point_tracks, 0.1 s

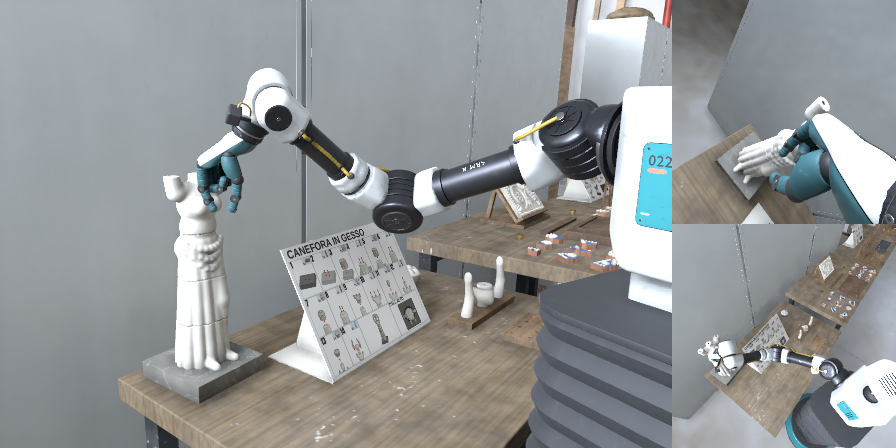R -209 -35 1002, 4 96 27, -95 -4 30, 13, tips 15 27 124, 15 66 126, 7 44 73, -10 40 66, -22 39 59. Base. Camera 585, 1 -97 -22
0: (214.8, 138.4, 0.970)
1: (229.3, 204.3, 0.997)
2: (213.4, 203.7, 1.007)
3: (0.015, 0.027, 0.124)
4: (0.015, 0.066, 0.126)
5: (0.007, 0.044, 0.073)
6: (-0.010, 0.040, 0.066)
7: (-0.022, 0.039, 0.059)
base: (0.000, 0.000, 0.000)

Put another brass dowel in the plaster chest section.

0: (221.9, 172.9, 0.952)
1: (237.3, 238.5, 0.982)
2: (220.5, 237.9, 0.990)
5: (0.007, 0.044, 0.074)
6: (-0.010, 0.040, 0.065)
7: (-0.022, 0.039, 0.058)
base: (0.000, 0.000, 0.001)
